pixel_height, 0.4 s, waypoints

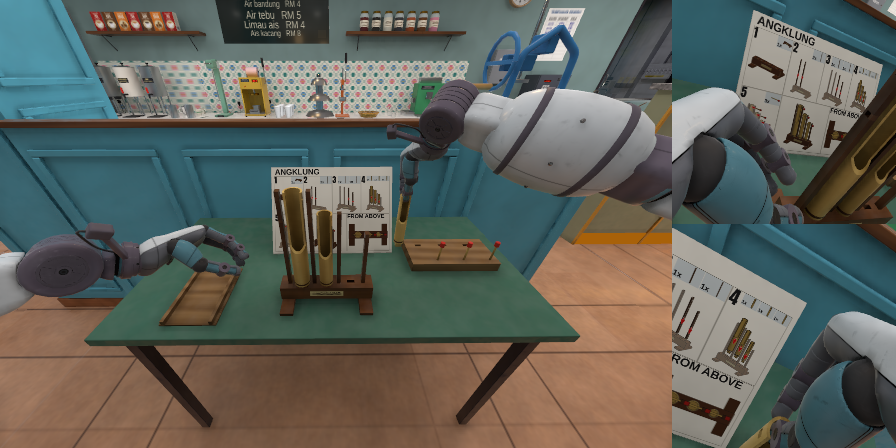R 197 274 580, -2 100 2, 12 -1 99, 0, tips 22 45 152, 26 65 154, 9 56 79. L -225 347 375, 83 56 1, 0 0 -100, 20, tips 21 -38 153, 30 -78 154, 5 -78 155. Base. Head 0 33. Camera 525, 0 55 84, 100 0 0

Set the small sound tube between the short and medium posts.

R382197251498494498500t501504499i500497499m500499501 L235262177500500500501t500500500i500500500 B501500500
